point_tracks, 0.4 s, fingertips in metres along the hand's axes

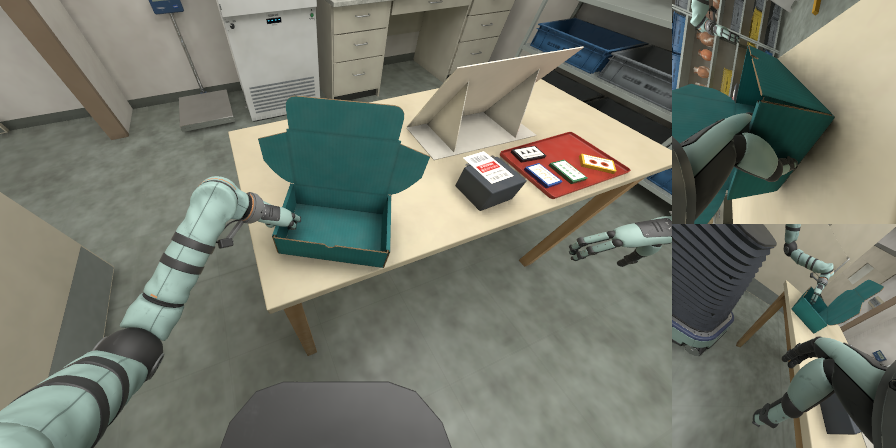R 524 68 507, 0 59 81, -98 -16 11, 72, tips 13 -3 104, 18 82 105, 3 82 105. L -128 3 651, 0 20 98, -100 0 0, 4, tips 11 -32 103, 18 -47 104, 3 -50 104. Base. Head 0 45. Camera 1333, 0 -59 -81
0: (661.5, 221.7, 0.410)
1: (624.6, 261.6, 0.502)
2: (573.6, 253.4, 0.512)
3 thumb: (0.013, -0.003, 0.104)
4 index: (0.018, 0.082, 0.105)
5 middle: (0.003, 0.082, 0.105)
10: (273.8, 212.7, 0.533)
11: (280.2, 224.2, 0.651)
12: (289.5, 224.2, 0.651)
13 thumb: (0.011, -0.032, 0.103)
14 index: (0.018, -0.047, 0.104)
15 middle: (0.003, -0.050, 0.104)
base: (0.000, 0.000, 0.000)
head: (-0.001, 0.781)

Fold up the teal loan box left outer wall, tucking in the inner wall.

0: (661.1, 221.5, 0.410)
1: (624.2, 261.5, 0.502)
2: (573.4, 253.3, 0.513)
4 index: (0.018, 0.081, 0.106)
10: (273.6, 212.6, 0.534)
11: (280.9, 224.1, 0.651)
12: (288.8, 224.1, 0.651)
13 thumb: (0.017, -0.056, 0.091)
14 index: (0.017, -0.034, 0.098)
15 middle: (0.004, -0.041, 0.100)
base: (0.010, -0.118, 0.163)
